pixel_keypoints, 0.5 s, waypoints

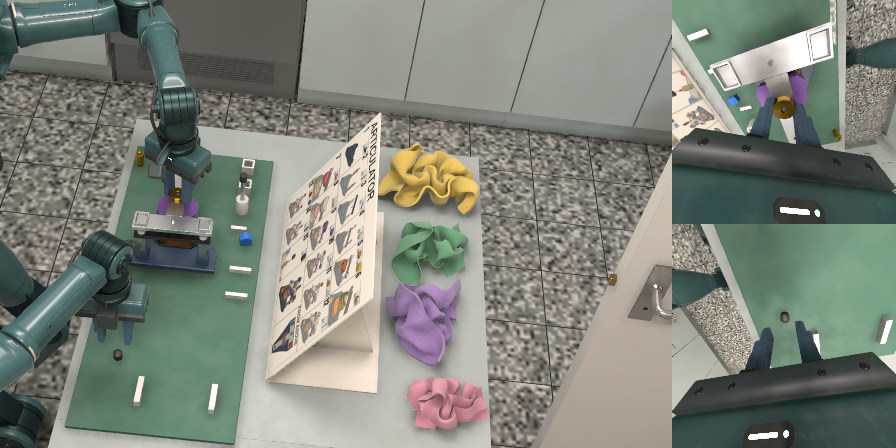R -367 184 1756, -10 66 74, 99 10 4, 32. L -283 -57 1895, -11 66 75, -84 -46 28, 28. Base. Camera 1543, 10 -66 -75

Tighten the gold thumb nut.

R276598500264661500295666500 L342387503338453502347462506 B500500500
